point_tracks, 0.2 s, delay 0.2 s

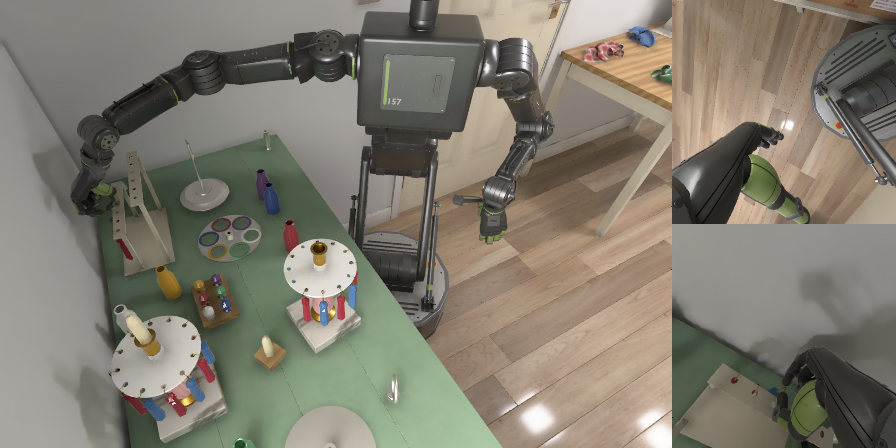R -585 -30 1028, 18 62 77, -91 40 -11, 4, tips 18 33 107, 18 58 108, 7 45 63, -10 42 56, -22 42 51. L 466 -11 1283, 18 -13 98, -12 -99 -11, 96, tips 15 12 123, 21 -106 124, 4 -106 125, -13 -107 122, -28 -104 102. Base. Camera 1630, -1 -69 -73
0: (74.2, 178.2, 0.936)
1: (110.3, 209.5, 1.029)
2: (101.3, 213.1, 1.027)
3: (0.018, 0.033, 0.107)
4: (0.018, 0.058, 0.108)
5: (0.007, 0.045, 0.063)
6: (-0.010, 0.042, 0.056)
7: (-0.022, 0.042, 0.051)
10: (488.4, 224.6, 1.166)
11: (479.6, 201.6, 1.277)
12: (482.5, 237.6, 1.290)
13: (0.015, 0.012, 0.123)
14: (0.021, -0.106, 0.124)
15: (0.004, -0.106, 0.125)
16: (-0.013, -0.107, 0.122)
17: (-0.028, -0.104, 0.102)
base: (0.000, 0.000, 0.000)

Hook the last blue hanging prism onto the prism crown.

0: (62.7, 168.2, 0.909)
1: (100.1, 201.5, 1.002)
2: (92.3, 204.7, 1.000)
3: (0.018, 0.037, 0.105)
4: (0.019, 0.053, 0.106)
5: (0.007, 0.044, 0.063)
6: (-0.011, 0.042, 0.056)
10: (488.3, 224.7, 1.166)
11: (479.6, 201.6, 1.277)
12: (482.5, 237.6, 1.289)
base: (0.000, 0.000, 0.001)
